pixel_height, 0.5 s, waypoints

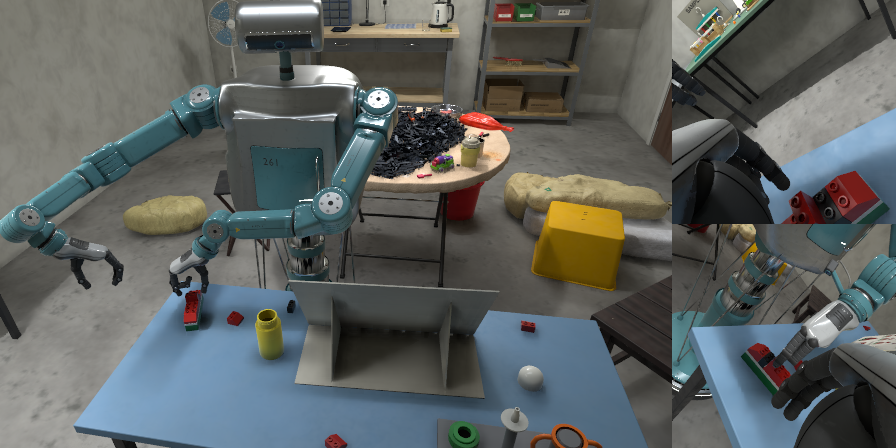R -599 695 909, 0 100 0, 95 0 30, 47, tips 15 16 124, 24 78 125, 7 78 125. L -410 780 972, 0 100 0, 99 1 16, 30, tips 15 -15 124, 15 -78 125, 6 -44 74. Base. Camera 859, -2 52 86, 100 3 0

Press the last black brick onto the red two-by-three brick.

R100280164500500500499t500500500m500500500 L221264157500452500501t500500500i500500500m500500500 B500500500
